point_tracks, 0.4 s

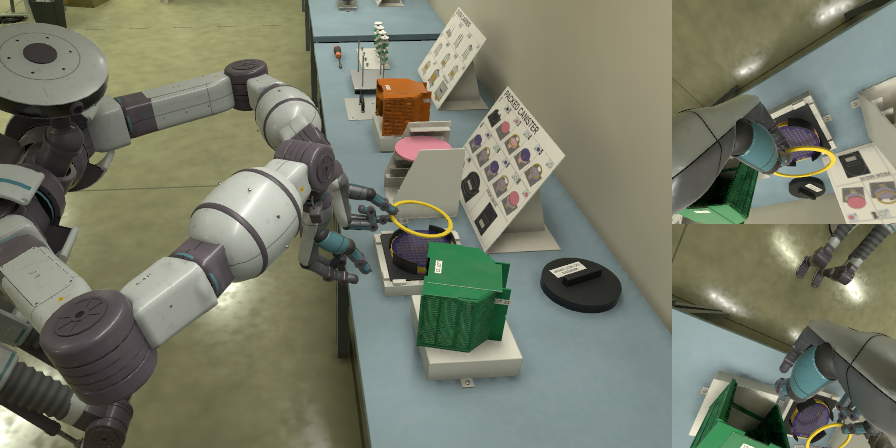R 38 91 1221, 76 51 40, -65 54 54, 3, tips 21 41 153, 24 75 154, 9 55 93. L 121 -22 1468, 96 19 20, 25 -90 -35, 0, tips 21 -48 153, 25 -67 155, 9 -56 78. Base. Camera 933, 0 -83 -55
0: (306.2, 238.9, 1.173)
1: (359.1, 267.5, 1.215)
2: (351.0, 273.7, 1.227)
3: (0.021, 0.041, 0.153)
4: (0.024, 0.075, 0.154)
5: (0.009, 0.055, 0.093)
10: (337.7, 203.1, 1.444)
11: (389.1, 209.5, 1.465)
12: (386.6, 217.4, 1.472)
13: (0.021, -0.048, 0.153)
14: (0.025, -0.067, 0.155)
15: (0.009, -0.056, 0.078)
base: (0.000, 0.000, 0.000)

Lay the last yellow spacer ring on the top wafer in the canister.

0: (306.0, 238.8, 1.173)
1: (358.9, 267.5, 1.215)
2: (350.9, 273.5, 1.227)
4: (0.024, 0.074, 0.155)
10: (338.3, 203.4, 1.443)
11: (389.7, 209.8, 1.464)
12: (387.3, 217.7, 1.471)
13: (0.023, -0.062, 0.148)
14: (0.028, -0.053, 0.150)
